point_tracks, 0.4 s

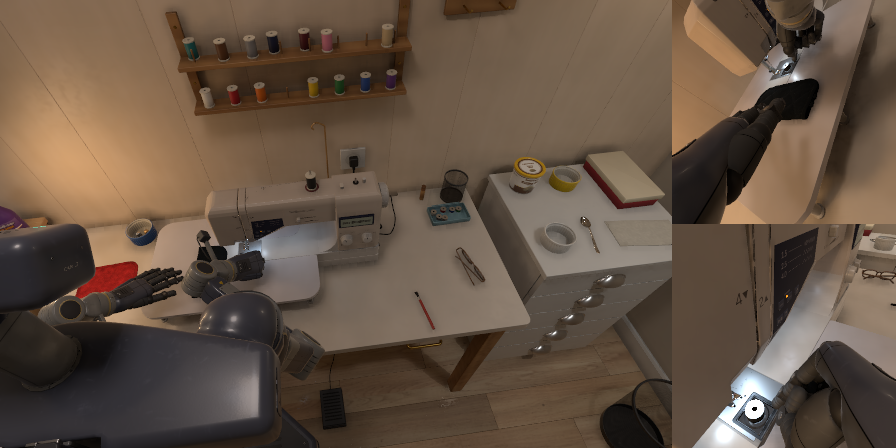R -255 109 1115, -15 11 98, 95 -26 17, 0, tips 21 44 80, 17 49 125, 6 44 74, -10 40 66, -22 38 60. L -493 226 1016, 9 51 85, -60 71 -36, 29, tips 56 -104 74, 27 -144 97, 4 -153 101, -18 -145 98, -40 -123 85. Base. Camera 1749, -4 -64 -77
0: (246.6, 258.7, 0.997)
1: (246.7, 260.2, 1.113)
2: (253.3, 258.3, 1.117)
3: (0.021, 0.044, 0.080)
4: (0.017, 0.049, 0.125)
5: (0.006, 0.044, 0.074)
6: (-0.010, 0.040, 0.066)
7: (-0.022, 0.038, 0.060)
10: (129.8, 290.0, 0.913)
11: (147.4, 312.9, 1.007)
12: (161.4, 298.6, 1.025)
13: (0.056, -0.104, 0.074)
14: (0.027, -0.144, 0.097)
15: (0.004, -0.153, 0.101)
16: (-0.018, -0.145, 0.098)
17: (-0.040, -0.123, 0.085)
base: (0.000, 0.000, 0.000)

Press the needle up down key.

0: (246.7, 258.1, 1.000)
1: (246.8, 259.7, 1.116)
2: (253.4, 257.9, 1.120)
4: (0.016, 0.051, 0.125)
6: (-0.010, 0.040, 0.067)
10: (129.9, 289.9, 0.913)
11: (147.5, 312.8, 1.007)
12: (161.4, 298.6, 1.025)
14: (0.027, -0.143, 0.098)
17: (-0.040, -0.122, 0.085)
